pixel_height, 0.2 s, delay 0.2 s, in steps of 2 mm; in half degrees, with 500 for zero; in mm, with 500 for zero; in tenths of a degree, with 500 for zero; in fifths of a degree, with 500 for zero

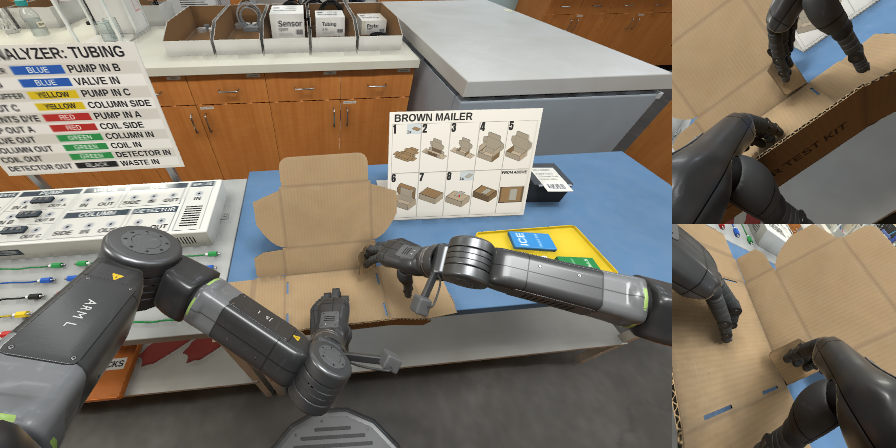R 118 548 335, -4 99 14, -75 -12 65, 96, tips 15 -12 123, 21 102 125, 4 106 126, -13 107 122, -28 104 102. L 17 592 240, 13 97 19, 1 19 -98, 96, tips 15 13 123, 21 -106 124, 4 -106 125, -12 -107 122, -28 -103 103. Base. Head -3 46. Camera 1398, 0 74 68, 100 0 0

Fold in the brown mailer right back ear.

R395277425499490501500t500500501i500504499m500500500r500500500l500500500 L342327398494501500493t500500501i500500500m500512503r500500500l500499499 E499500
